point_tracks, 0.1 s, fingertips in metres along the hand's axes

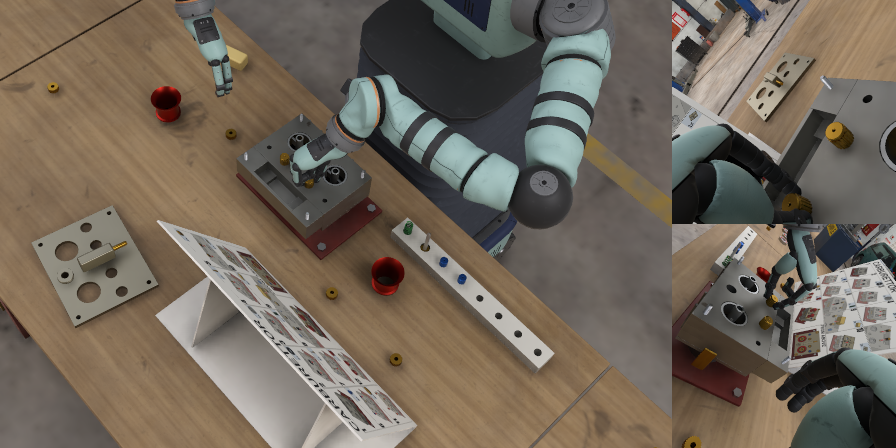R -202 -255 1501, -5 50 86, 38 81 -45, 54, tips 13 6 105, 18 73 105, 3 72 105. L -46 -74 1465, -6 50 86, 90 -34 26, 4, tips 12 -27 104, 15 -50 106, 6 -38 58. Base. Camera 2143, 6 -50 -86
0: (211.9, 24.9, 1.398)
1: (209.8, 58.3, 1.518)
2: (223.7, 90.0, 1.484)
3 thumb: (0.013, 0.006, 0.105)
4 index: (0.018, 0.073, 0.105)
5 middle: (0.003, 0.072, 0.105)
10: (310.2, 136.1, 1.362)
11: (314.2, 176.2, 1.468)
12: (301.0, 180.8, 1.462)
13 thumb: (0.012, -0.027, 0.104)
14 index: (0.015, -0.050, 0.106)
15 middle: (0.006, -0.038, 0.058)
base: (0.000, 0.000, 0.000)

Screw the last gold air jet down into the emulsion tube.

0: (212.0, 25.2, 1.397)
1: (209.9, 58.4, 1.517)
2: (223.8, 90.3, 1.484)
10: (310.3, 136.7, 1.362)
11: (313.2, 177.1, 1.468)
12: (302.3, 180.9, 1.462)
13 thumb: (0.010, -0.041, 0.101)
14 index: (0.017, -0.037, 0.102)
15 middle: (0.006, -0.038, 0.057)
